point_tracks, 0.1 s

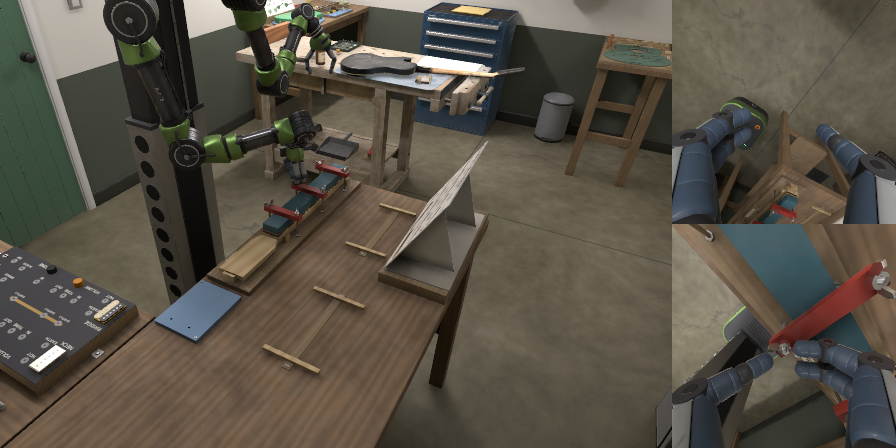R -140 -146 1632, -2 82 57, 47 51 -72, 20, tips 0 -19 130, 12 18 130, -12 17 130. L -67 -660 2067, -2 82 57, 100 1 3, 71, tips 0 45 145, 12 -43 146, -12 -44 146. Base. Camera 1787, 2 -82 -57
0: (292.5, 147.6, 1.564)
1: (291.2, 177.3, 1.646)
2: (296.0, 182.5, 1.618)
3: (0.000, -0.019, 0.130)
4: (0.012, 0.018, 0.130)
5: (-0.012, 0.017, 0.130)
10: (319.4, 40.3, 1.998)
11: (330.0, 69.5, 2.068)
12: (308.7, 69.2, 2.066)
13: (0.000, 0.045, 0.145)
14: (0.012, -0.043, 0.146)
15: (-0.012, -0.044, 0.146)
base: (0.000, 0.000, 0.000)

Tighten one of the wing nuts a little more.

0: (292.7, 149.6, 1.567)
1: (291.4, 179.1, 1.650)
2: (296.2, 184.3, 1.621)
3: (0.000, -0.019, 0.129)
5: (-0.012, 0.018, 0.130)
13: (0.000, 0.046, 0.145)
15: (-0.012, -0.043, 0.146)
